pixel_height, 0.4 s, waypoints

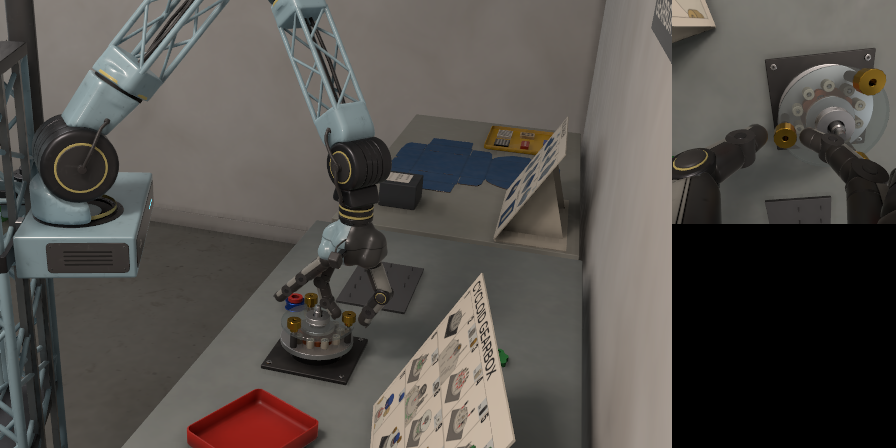R 60 687 1294, 0 100 0, -91 0 41, 34, tips 0 -30 176, 30 125 157, 0 27 178, -30 125 157. Camera 792, 2 37 93, 100 -5 0

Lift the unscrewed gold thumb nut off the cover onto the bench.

R349310105500500500485t500509500i500501499m500494501r500501499
